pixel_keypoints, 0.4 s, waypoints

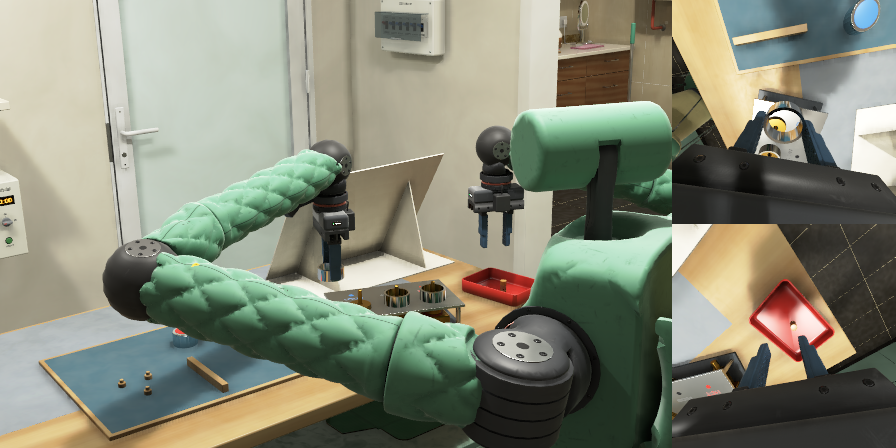R 345 36 1970, 3 96 29, 98 -8 17, 40. L -8 86 1749, 3 96 28, -22 -27 94, 50. Camera 737, -3 -96 -29

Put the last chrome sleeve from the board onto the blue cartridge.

R658444500 L520488506517570504525584509
